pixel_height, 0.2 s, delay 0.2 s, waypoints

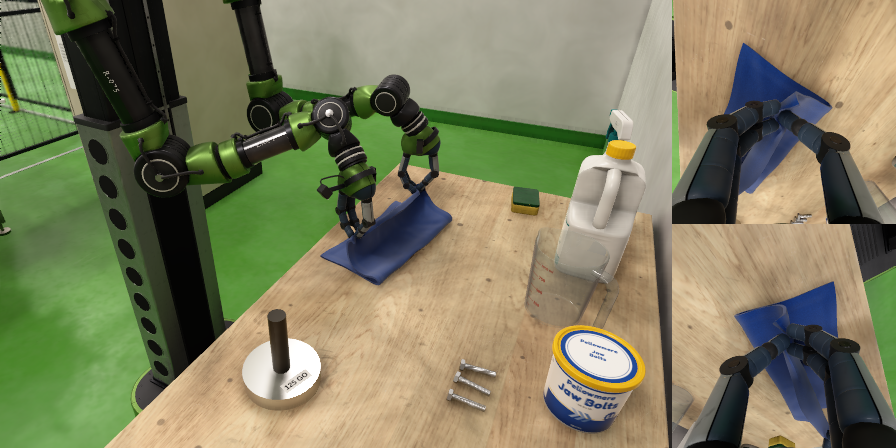R 43 518 818, 5 100 -3, -59 5 80, 0, tips 0 -2 145, 12 11 146, -12 9 146. L 202 517 1024, 5 100 -2, 98 -5 -20, 0, tips 0 3 144, 12 -12 146, -12 -12 146. Camera 606, 0 52 85, 100 1 0

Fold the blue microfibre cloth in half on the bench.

R341248026501500500500t500529479i500475488m500476488 L401202026500500500500t500472481i500523489m500524489
